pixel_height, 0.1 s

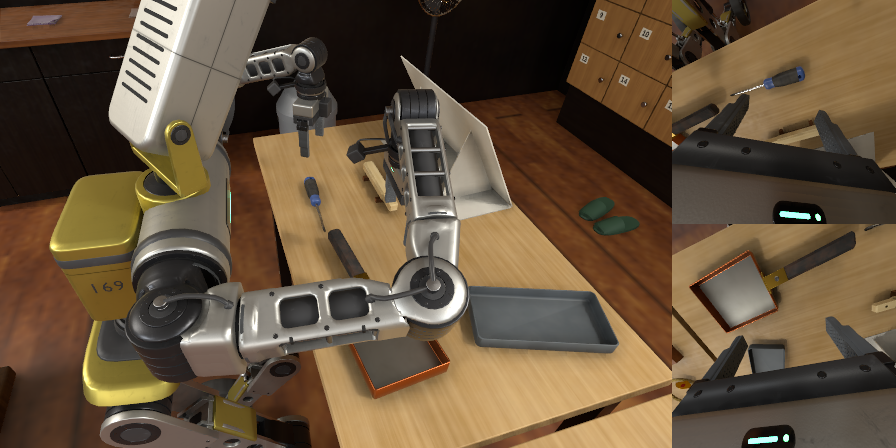R 119 517 597, 0 100 0, -18 0 98, 110. L -54 563 930, 0 100 0, 31 0 95, 92. Base. Camera 732, 0 67 74, 100 -1 0

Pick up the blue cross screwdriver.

R399216215 L312146155500517500496 B500500500
